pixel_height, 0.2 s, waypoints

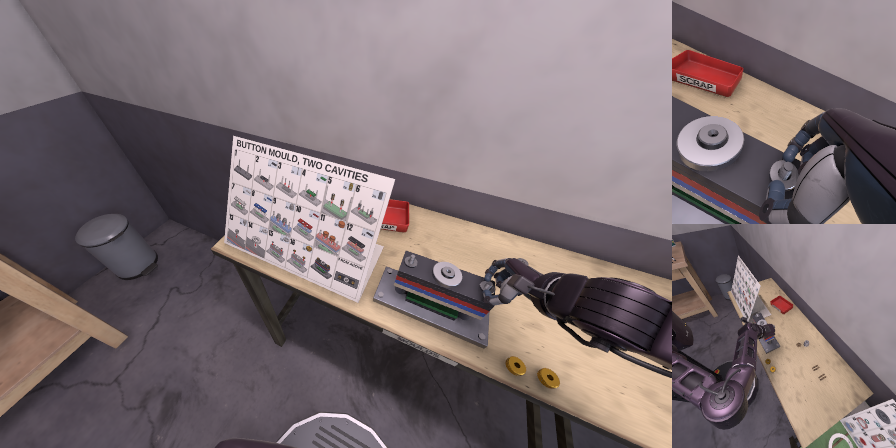R 283 424 238, -33 93 16, 43 0 90, 11, tips 15 22 90, 15 56 91, 6 36 55, -8 35 49, -18 34 45. Base. Camera 559, 0 72 69, 100 0 0

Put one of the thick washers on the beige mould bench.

R486284146500500499489t499502499i500496499m500501499r500500500l500500500 B500500500
